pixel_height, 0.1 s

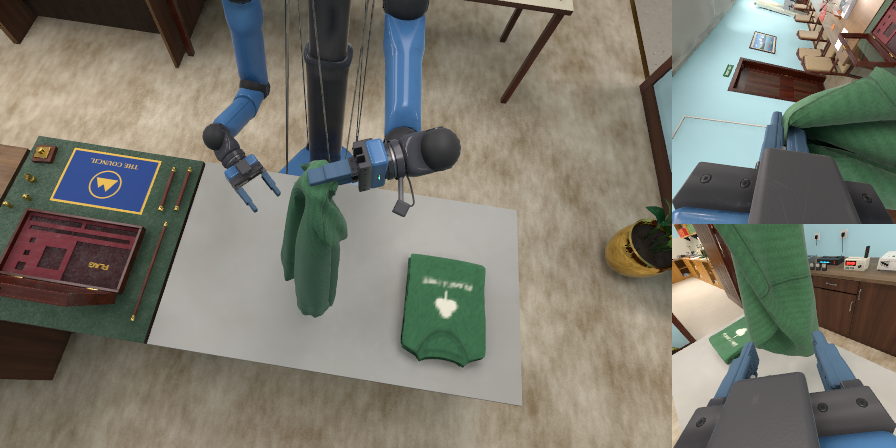R -154 981 477, 63 22 -75, -76 0 -64, 67. L -11 602 334, -97 10 -23, 9 99 6, 7. Base. Camera 1396, 4 92 38, 100 -4 0

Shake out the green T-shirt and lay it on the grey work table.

R270203426497492497504 L315178794500500500499 B500500500
